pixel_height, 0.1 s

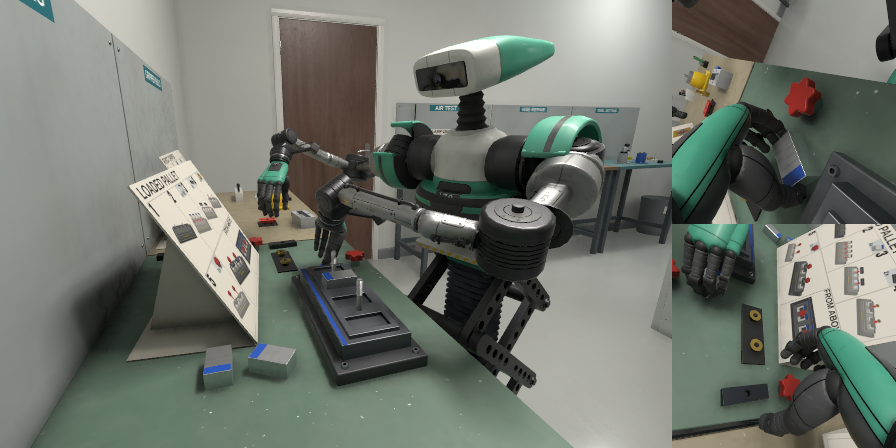R -163 220 975, 0 100 0, -19 0 -98, 71, tips 15 4 125, 21 91 126, 4 90 125, -12 91 122, -27 89 109. L -20 311 788, -26 96 5, -18 0 -98, 57, tips 15 -10 124, 21 -82 125, 4 -83 125, -12 -79 122, -28 -80 109. Base. Camera 335, 0 26 96, 100 0 0

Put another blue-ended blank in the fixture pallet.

R279208115500500500501t500500500m500499500l499503498 L327258032500503500484t501487499i500507500m500503499r500501500l500500500 B500500500
